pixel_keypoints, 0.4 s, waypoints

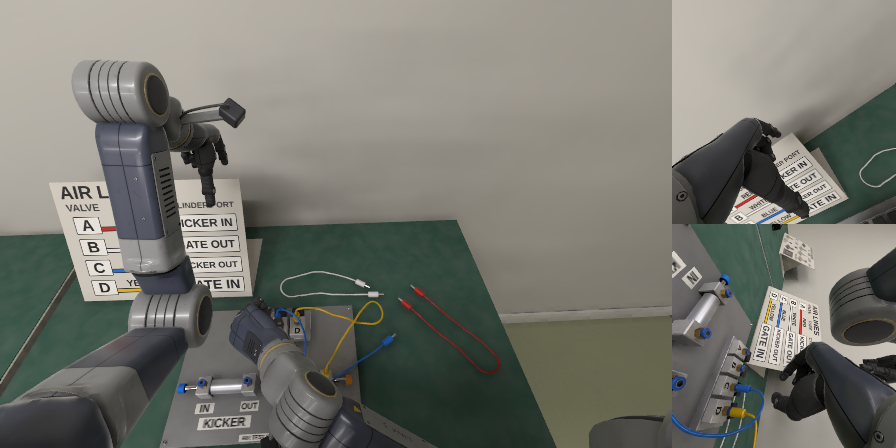R -129 181 568, 9 -9 99, -95 -30 6, 10, tips 15 29 124, 15 65 126, 6 44 74, -10 40 66, -21 39 59. L -219 -84 555, 0 68 73, 5 73 -68, 72, tips 15 12 123, 15 -105 124, 6 -44 75, -10 -40 68, -21 -38 61. Base. Camera 695, 0 -68 -74

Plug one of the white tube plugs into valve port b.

R408686499441644499424635500t500497500i500503500m500500500l500500500 L359340500376454504387410497t500497501i500508502m500500500r500500498l500499498 B500500500
